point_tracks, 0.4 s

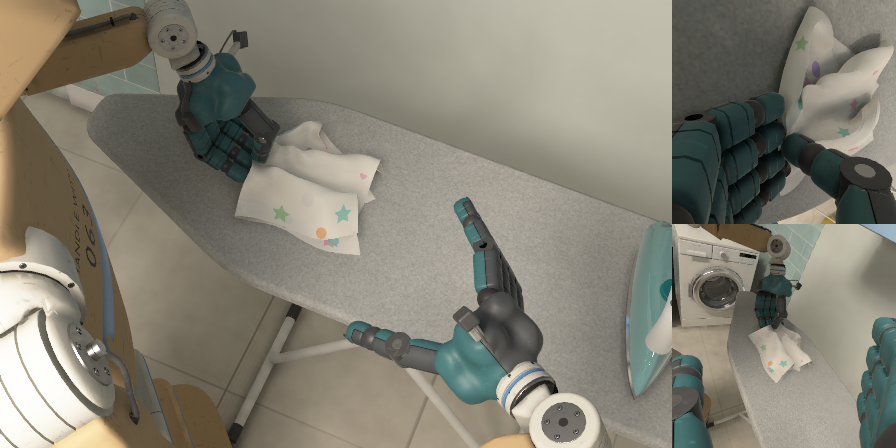R 104 72 1168, -50 -54 68, 76 -65 4, 156, tips 0 -96 181, 43 93 184, 14 93 184, -14 93 184, -43 93 184. L -134 -119 1586, 39 62 68, 83 8 -55, 0, tips 0 11 178, 43 -10 183, 14 -10 183, -14 -10 183, -43 -10 183. Camera 2240, 5 -51 -86
0: (483.4, 346.8, 1.086)
1: (366.8, 332.7, 1.165)
2: (478.7, 235.3, 1.171)
3: (0.000, -0.096, 0.181)
4: (0.043, 0.093, 0.184)
5: (0.014, 0.093, 0.184)
6: (-0.014, 0.093, 0.184)
7: (-0.043, 0.093, 0.184)
10: (216.7, 96.8, 1.505)
11: (256.8, 149.6, 1.581)
12: (247.1, 149.1, 1.592)
13: (0.000, 0.011, 0.178)
14: (0.043, -0.010, 0.183)
15: (0.014, -0.010, 0.183)
16: (-0.014, -0.010, 0.183)
17: (-0.043, -0.010, 0.183)

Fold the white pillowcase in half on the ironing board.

0: (484.0, 347.3, 1.086)
1: (367.4, 333.1, 1.165)
2: (479.2, 235.8, 1.171)
10: (219.4, 101.8, 1.512)
11: (256.1, 154.1, 1.592)
12: (243.9, 152.7, 1.604)
13: (0.000, 0.018, 0.180)
14: (0.043, -0.016, 0.184)
15: (0.014, -0.016, 0.184)
16: (-0.014, -0.016, 0.184)
17: (-0.043, -0.016, 0.184)
